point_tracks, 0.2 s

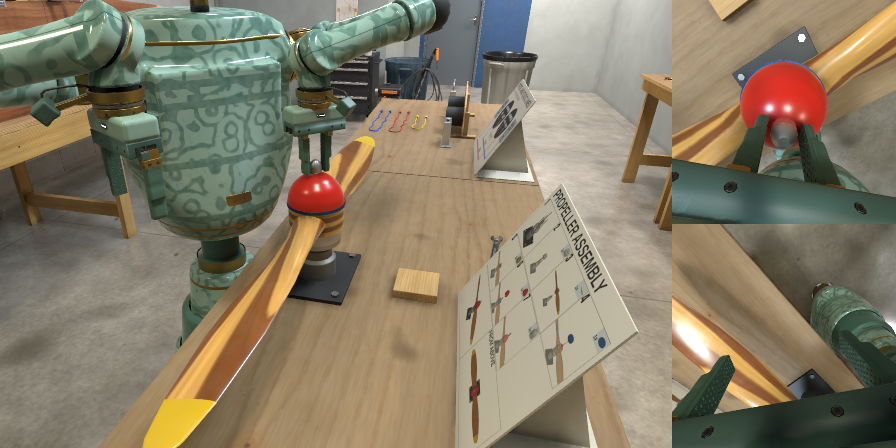R -281 -38 673, 0 90 44, -73 -30 62, 110. L -41 -115 948, 0 90 44, -85 23 -47, 33. Base. Camera 1433, 0 -90 -44
0: (119.5, 111.5, 0.620)
1: (159.1, 209.5, 0.633)
2: (116.1, 184.8, 0.713)
10: (313.5, 104.7, 0.895)
11: (302.7, 167.6, 0.936)
12: (326.0, 163.0, 0.961)
base: (0.000, 0.000, 0.000)

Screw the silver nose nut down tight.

10: (313.4, 104.9, 0.896)
11: (307.6, 169.4, 0.927)
12: (320.8, 161.6, 0.970)
